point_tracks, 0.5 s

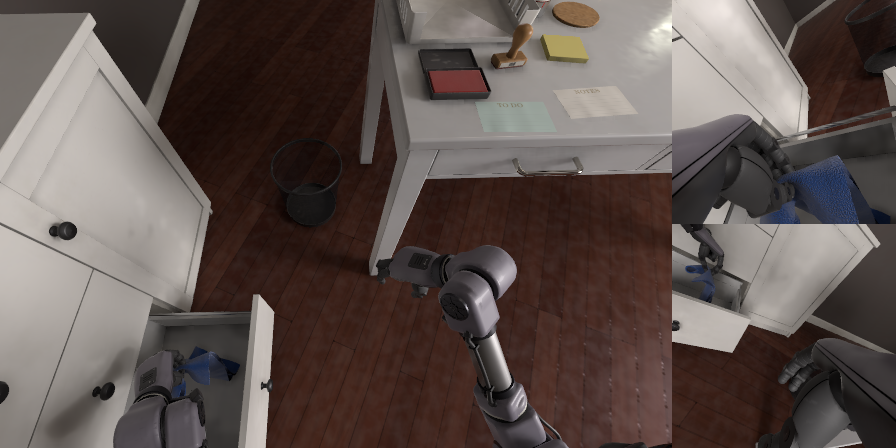R 142 137 672, 0 47 88, -87 -44 24, 60, tips 15 9 125, 24 84 125, 5 84 125, -11 40 66, -27 37 60. L -377 349 728, -3 42 91, 51 79 -35, 3, tips 12 -39 123, 21 -57 124, 5 -58 125, -12 -43 55, -28 -40 51. Base. Head -20 62. Camera 1144, 0 -47 -88
0: (410.1, 265.5, 0.567)
1: (415.1, 292.9, 0.663)
2: (382.2, 275.6, 0.682)
3: (0.015, 0.009, 0.125)
4: (0.024, 0.084, 0.125)
5: (0.005, 0.084, 0.125)
6: (-0.011, 0.040, 0.066)
7: (-0.027, 0.037, 0.060)
10: (154.6, 367.9, 0.619)
11: (181.4, 371.5, 0.724)
12: (178.4, 362.4, 0.732)
13: (0.012, -0.039, 0.123)
14: (0.021, -0.057, 0.124)
15: (0.005, -0.058, 0.125)
16: (-0.012, -0.043, 0.055)
17: (-0.028, -0.040, 0.051)
base: (0.000, 0.000, 0.000)
head: (-0.350, 1.081)

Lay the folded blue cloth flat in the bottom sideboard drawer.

0: (410.2, 265.3, 0.567)
1: (415.1, 292.7, 0.663)
2: (382.3, 275.4, 0.682)
3: (0.016, 0.009, 0.125)
4: (0.024, 0.085, 0.125)
5: (0.005, 0.085, 0.124)
6: (-0.011, 0.040, 0.067)
10: (157.5, 377.7, 0.628)
11: (183.4, 379.2, 0.733)
12: (180.9, 371.3, 0.740)
13: (0.017, -0.055, 0.117)
14: (0.021, -0.049, 0.121)
15: (0.005, -0.049, 0.121)
16: (-0.012, -0.042, 0.056)
17: (-0.027, -0.040, 0.051)
